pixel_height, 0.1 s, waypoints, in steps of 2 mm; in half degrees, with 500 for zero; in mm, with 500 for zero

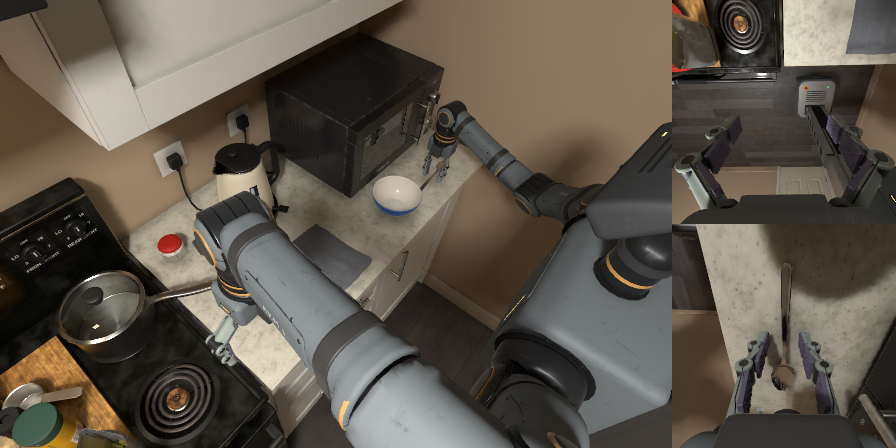R 358 880 944, 0 100 -1, -77 0 64, 40. L -87 538 239, 0 100 0, 65 0 76, 106. Camera 1816, 3 78 63, 100 -4 0

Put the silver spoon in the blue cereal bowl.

R432174463500498500500 L260327639500500500500
